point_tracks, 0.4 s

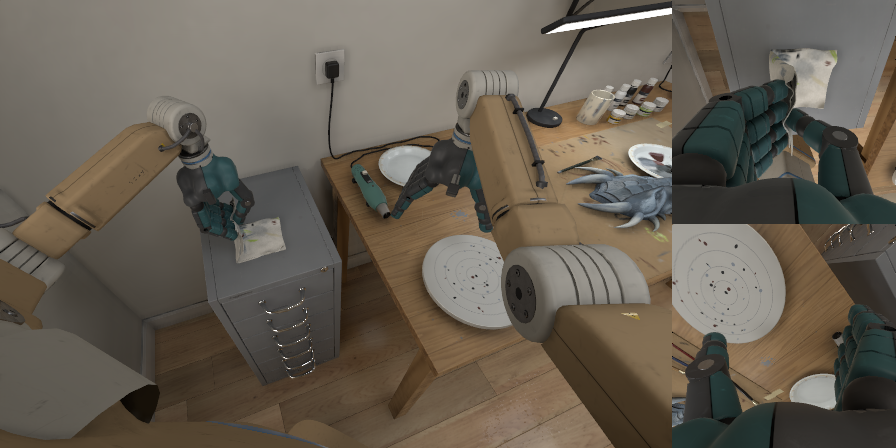R 239 -32 707, 0 66 75, -91 -31 28, 156, tips 0 -96 181, 43 93 184, 14 93 184, -14 93 184, -43 93 184. L -252 -14 760, 10 63 77, 94 -31 13, 0, tips 0 15 181, 43 -5 184, 14 -5 184, -14 -5 184, -43 -5 184. Camera 678, 0 -66 -76
0: (457.9, 165.9, 0.616)
1: (483.2, 221.0, 0.682)
2: (403.9, 197.1, 0.731)
3: (0.000, -0.096, 0.181)
4: (0.043, 0.093, 0.184)
5: (0.014, 0.093, 0.184)
6: (-0.014, 0.093, 0.184)
7: (-0.043, 0.093, 0.184)
10: (209.7, 180.4, 0.667)
11: (234.0, 215.8, 0.761)
12: (225.8, 218.3, 0.758)
13: (0.000, 0.015, 0.181)
14: (0.043, -0.005, 0.184)
15: (0.014, -0.005, 0.184)
16: (-0.014, -0.005, 0.184)
17: (-0.043, -0.005, 0.184)

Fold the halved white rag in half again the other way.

0: (457.8, 165.8, 0.617)
1: (483.1, 220.9, 0.683)
2: (403.8, 197.0, 0.732)
10: (237.7, 184.4, 0.700)
11: (250.3, 220.0, 0.792)
12: (242.1, 221.6, 0.787)
13: (0.000, -0.010, 0.168)
14: (0.043, 0.006, 0.179)
15: (0.014, 0.006, 0.179)
16: (-0.014, 0.006, 0.179)
17: (-0.043, 0.006, 0.179)
